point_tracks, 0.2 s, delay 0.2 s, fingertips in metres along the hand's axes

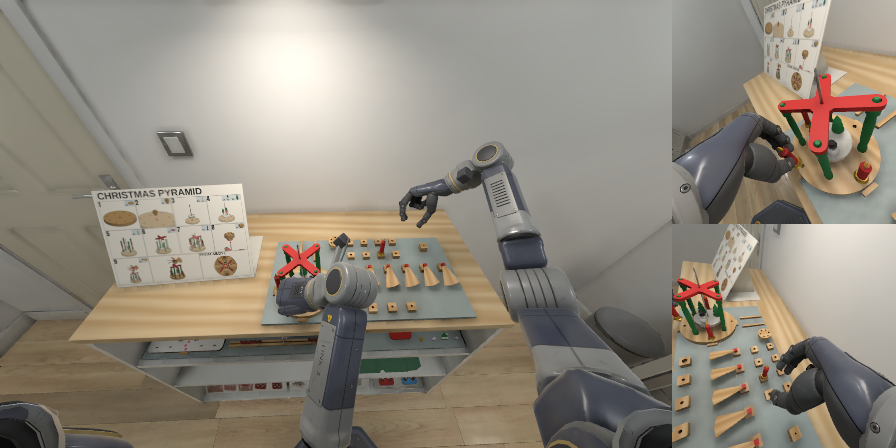R 223 -13 655, -22 87 44, -76 -44 49, 31, tips 15 24 125, 24 70 126, 6 70 126, -10 40 66, -21 39 60. L -87 185 555, 0 55 84, 99 14 -8, 5, tips 15 -37 124, 24 -57 125, 7 -57 126, -10 -43 56, -22 -41 51. Base. Camera 623, 0 -74 -67
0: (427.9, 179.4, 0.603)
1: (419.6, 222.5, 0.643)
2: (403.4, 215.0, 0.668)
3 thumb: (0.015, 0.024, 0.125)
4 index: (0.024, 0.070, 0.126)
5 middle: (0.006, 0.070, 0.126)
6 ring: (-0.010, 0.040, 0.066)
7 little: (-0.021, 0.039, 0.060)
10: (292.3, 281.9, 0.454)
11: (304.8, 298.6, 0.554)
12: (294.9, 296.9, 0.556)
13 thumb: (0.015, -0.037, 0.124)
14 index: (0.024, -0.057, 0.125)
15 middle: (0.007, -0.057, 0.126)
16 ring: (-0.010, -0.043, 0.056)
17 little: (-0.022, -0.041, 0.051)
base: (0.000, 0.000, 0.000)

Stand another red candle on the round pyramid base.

0: (427.7, 179.4, 0.603)
1: (419.4, 222.4, 0.643)
2: (403.4, 215.0, 0.668)
10: (293.2, 282.6, 0.469)
11: (304.2, 298.4, 0.569)
12: (296.5, 297.1, 0.571)
13 thumb: (0.016, -0.047, 0.121)
14 index: (0.023, -0.053, 0.124)
15 middle: (0.006, -0.050, 0.122)
17 little: (-0.021, -0.041, 0.051)
